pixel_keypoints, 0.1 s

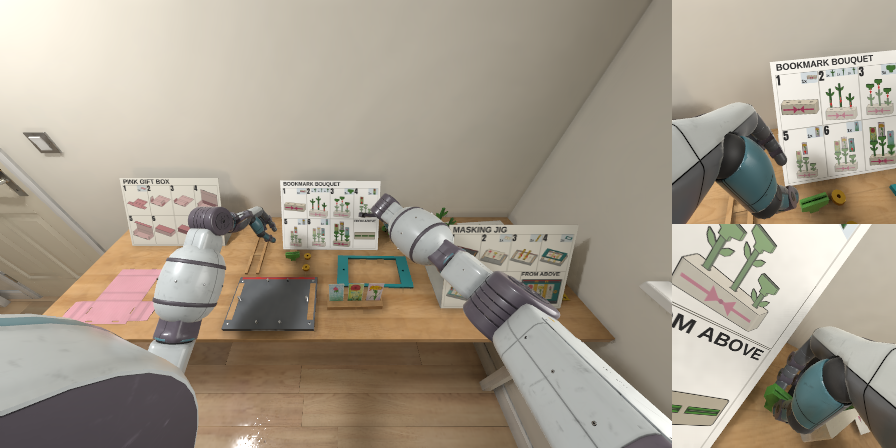R 262 35 1004, 26 75 60, 41 -65 64, 10, tips 22 44 153, 33 73 154, 6 74 155. L -240 35 845, 46 60 66, 12 69 -71, 19, tips 21 -31 153, 22 -86 155, 9 -55 92. Base. Head 19 42. Camera 752, 0 -75 -66

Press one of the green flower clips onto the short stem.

R555473485557507490559503482t504534485i497477490m500488494 L413483500435520495436506505t500500500i500500500m500500500 B500500500
